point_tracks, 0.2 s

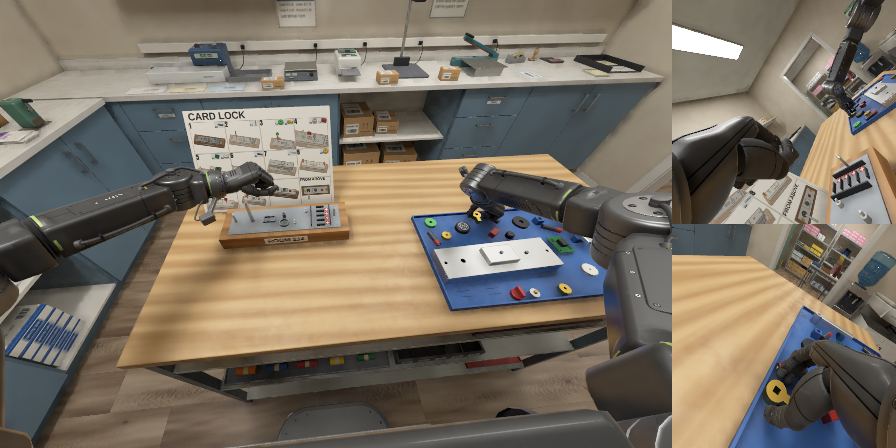R 443 -29 731, -2 50 87, 100 -4 4, 34, tips 12 16 104, 20 62 105, 6 63 105, -9 34 55, -18 33 50. L -153 -86 581, 59 23 77, -67 68 31, 0, tips 29 -54 85, 17 -35 54, 4 -34 54, -8 -32 49, -19 -32 46. Base. Head -5 48. Camera 547, 0 -67 -75
0: (501.2, 189.8, 0.626)
1: (468.4, 213.9, 0.729)
2: (485.2, 213.3, 0.732)
3: (0.012, 0.016, 0.104)
4: (0.020, 0.062, 0.105)
5: (0.006, 0.063, 0.105)
6: (-0.009, 0.034, 0.055)
7: (-0.018, 0.033, 0.050)
10: (228.0, 168.7, 0.489)
11: (271.2, 191.4, 0.585)
12: (275.9, 185.6, 0.578)
13: (0.029, -0.054, 0.085)
14: (0.017, -0.035, 0.054)
15: (0.004, -0.034, 0.054)
16: (-0.008, -0.032, 0.049)
17: (-0.019, -0.032, 0.046)
base: (0.000, 0.000, 0.000)
head: (-0.086, 0.838)

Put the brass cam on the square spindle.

0: (500.8, 190.2, 0.628)
1: (468.1, 214.3, 0.731)
2: (485.0, 213.6, 0.733)
3: (0.013, 0.015, 0.104)
4: (0.020, 0.063, 0.105)
5: (0.005, 0.063, 0.105)
7: (-0.017, 0.033, 0.049)
10: (227.9, 168.7, 0.489)
11: (271.2, 191.4, 0.585)
12: (275.9, 185.6, 0.579)
13: (0.029, -0.055, 0.085)
14: (0.017, -0.035, 0.053)
16: (-0.008, -0.032, 0.050)
17: (-0.018, -0.031, 0.046)
